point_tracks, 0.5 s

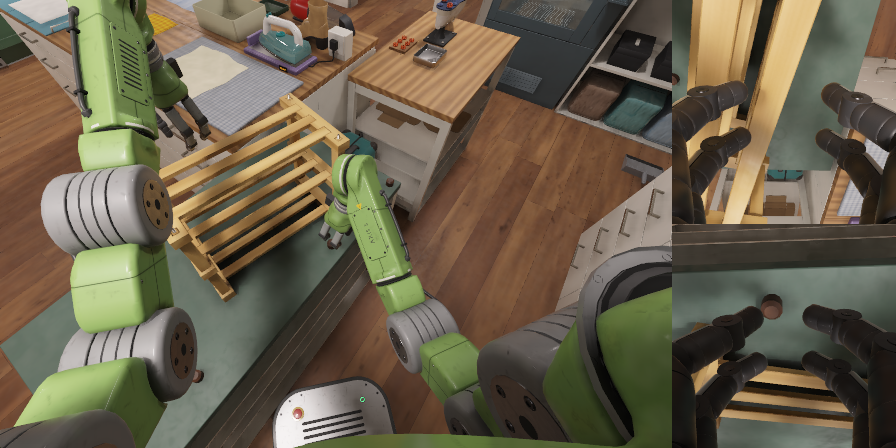R 6 25 793, -12 47 87, -60 66 -44, 25, tips 18 -21 146, 18 20 146, -18 21 147, -18 -21 147. L -313 -189 617, -1 50 87, -83 -49 27, 48, tips 18 32 147, 18 -32 147, -18 -32 147, -18 32 147. Base. Camera 804, 0 -55 -84
0: (343.9, 209.5, 0.688)
1: (342.1, 226.8, 0.803)
2: (332.0, 238.2, 0.783)
3: (0.018, -0.021, 0.146)
4: (0.018, 0.020, 0.146)
5: (-0.018, 0.021, 0.147)
6: (-0.018, -0.021, 0.147)
10: (154.0, 79.0, 0.513)
11: (172.8, 125.5, 0.626)
12: (195.5, 138.8, 0.608)
13: (0.018, 0.032, 0.147)
14: (0.018, -0.032, 0.147)
15: (-0.018, -0.032, 0.147)
16: (-0.018, 0.032, 0.147)
base: (0.000, 0.000, 0.000)

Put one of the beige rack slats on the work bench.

0: (345.5, 209.3, 0.682)
1: (343.0, 226.4, 0.797)
2: (332.8, 238.0, 0.777)
3: (0.018, -0.021, 0.147)
6: (-0.018, -0.021, 0.146)
10: (207.2, 80.8, 0.572)
11: (218.9, 123.4, 0.687)
12: (233.9, 138.8, 0.659)
